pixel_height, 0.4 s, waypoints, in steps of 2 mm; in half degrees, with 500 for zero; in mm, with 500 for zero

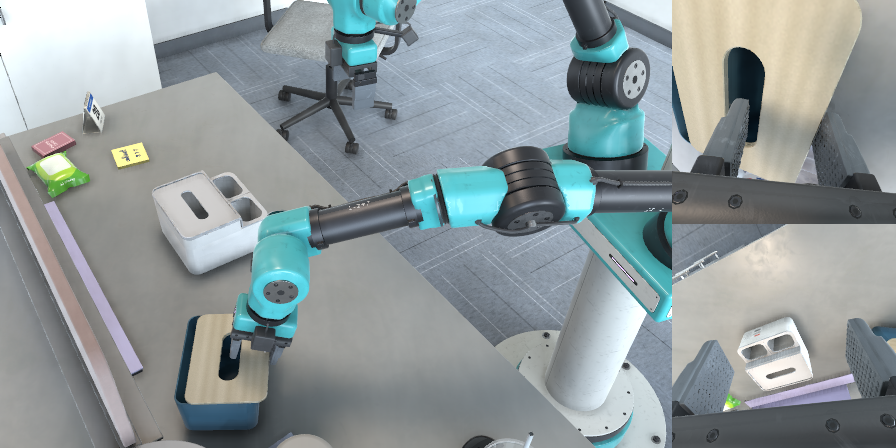R 33 668 1092, 0 100 0, 34 0 -94, 94. L -130 916 691, -27 96 0, 96 27 2, 55. Camera 1777, 0 68 73, 100 0 0

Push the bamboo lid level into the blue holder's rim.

L251347431500500503500
